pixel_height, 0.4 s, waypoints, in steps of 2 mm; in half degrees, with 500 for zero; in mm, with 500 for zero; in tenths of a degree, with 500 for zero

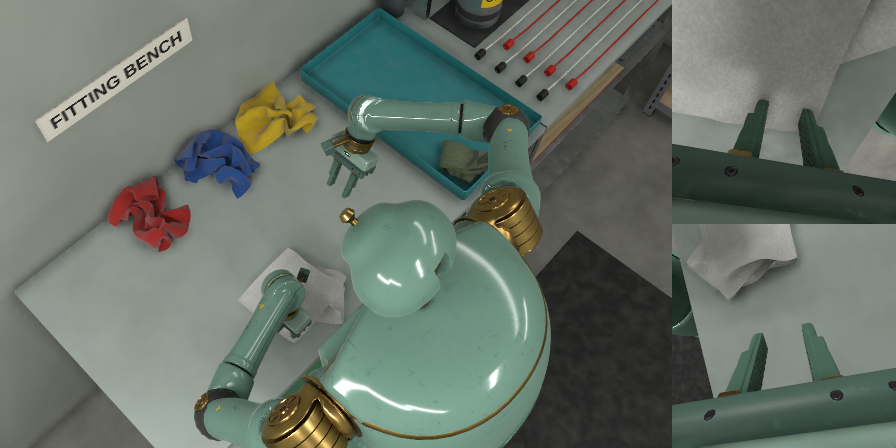R 16 1389 890, -29 91 -30, -72 -1 69, 37. L -102 1556 605, 0 100 1, 76 1 -65, 32. Base. Camera 2330, 1 87 49, 100 -1 0

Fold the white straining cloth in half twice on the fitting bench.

R338185471 L287327386499500500491 B500500500
